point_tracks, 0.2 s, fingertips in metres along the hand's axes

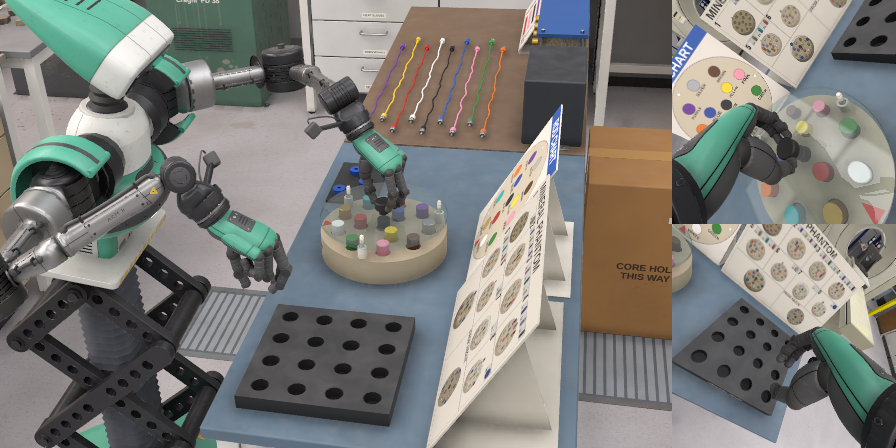R -121 91 1523, 5 86 51, 98 5 -19, 31, tips 15 24 124, 23 70 125, 6 70 125, -10 40 66, -22 39 59. L 90 -44 1872, 8 84 53, -76 -30 58, 27, tips 15 -27 124, 23 -68 125, 6 -69 125, -10 -43 55, -22 -42 51. Base. Camera 1039, -5 -85 -52
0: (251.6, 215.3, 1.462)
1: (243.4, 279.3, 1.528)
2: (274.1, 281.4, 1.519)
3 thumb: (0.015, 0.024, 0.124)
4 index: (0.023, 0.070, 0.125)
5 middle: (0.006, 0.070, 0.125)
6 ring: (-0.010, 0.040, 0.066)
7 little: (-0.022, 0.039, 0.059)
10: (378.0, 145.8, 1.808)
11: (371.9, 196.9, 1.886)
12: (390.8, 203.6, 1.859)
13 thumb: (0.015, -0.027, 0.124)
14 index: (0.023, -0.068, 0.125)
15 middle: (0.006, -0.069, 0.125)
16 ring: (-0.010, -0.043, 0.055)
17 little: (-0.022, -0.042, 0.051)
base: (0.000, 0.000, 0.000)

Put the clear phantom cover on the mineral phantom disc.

0: (251.2, 215.1, 1.462)
1: (243.2, 279.1, 1.528)
2: (273.7, 281.2, 1.519)
4 index: (0.023, 0.069, 0.125)
10: (377.5, 146.9, 1.810)
11: (374.5, 199.1, 1.883)
12: (387.2, 203.6, 1.864)
13 thumb: (0.016, -0.044, 0.119)
14 index: (0.023, -0.060, 0.123)
15 middle: (0.006, -0.059, 0.122)
16 ring: (-0.010, -0.043, 0.056)
17 little: (-0.021, -0.041, 0.051)
